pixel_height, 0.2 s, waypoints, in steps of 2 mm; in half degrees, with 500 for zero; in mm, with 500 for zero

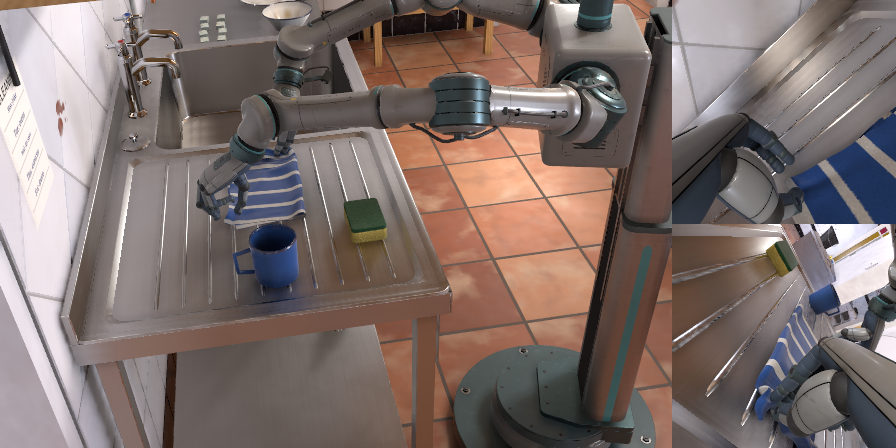R -162 806 1395, -33 94 -8, 11 -5 -99, 0, tips 12 40 123, 22 49 119, 6 52 125, -8 28 64, -17 31 56. L -251 794 1156, 4 100 1, 99 -4 11, 26, tips 15 -28 122, 23 -69 123, 7 -68 123, -9 -31 78, -18 -32 70. Camera 1720, -3 59 81, 100 5 0

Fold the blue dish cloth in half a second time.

R281149456500500500500t507535480i498487494m497480488r500500499l501500501 L226213458500498499497t500497499i500500500m500502499r500501499l500499500
